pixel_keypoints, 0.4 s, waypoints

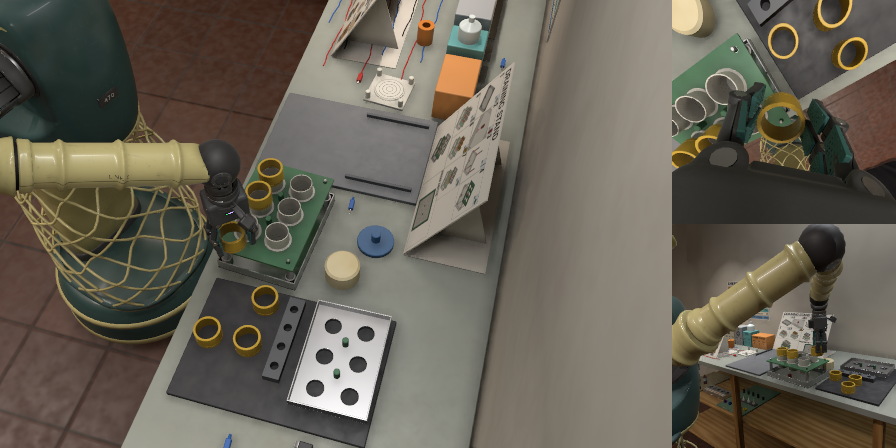R -212 27 1416, 1 58 81, -91 34 -24, 56. Camera 1354, -1 -58 -82

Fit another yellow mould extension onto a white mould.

R403430535424475532394491534
